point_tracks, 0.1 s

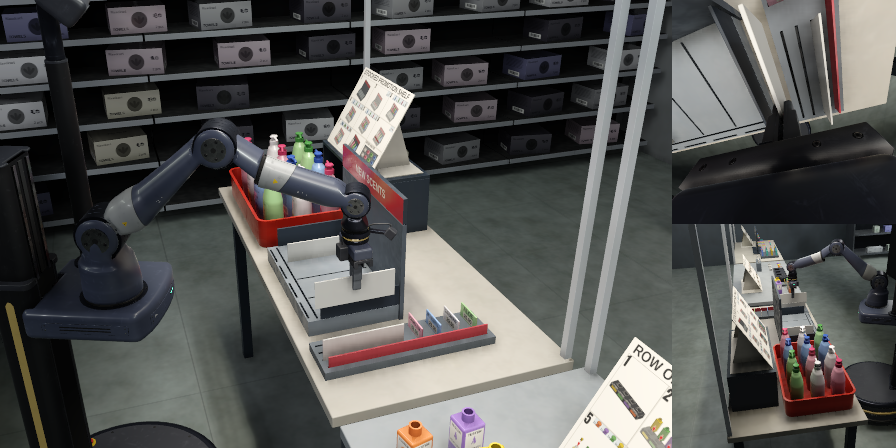R 48 145 1691, 1 90 44, 32 42 -85, 3. Base. Camera 1799, -1 -90 -43
0: (354.7, 238.9, 1.638)
1: (353.1, 280.1, 1.701)
2: (356.3, 284.8, 1.681)
base: (0.000, 0.000, 0.000)

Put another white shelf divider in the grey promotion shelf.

0: (350.1, 230.1, 1.681)
1: (348.9, 270.1, 1.746)
2: (351.5, 274.1, 1.729)
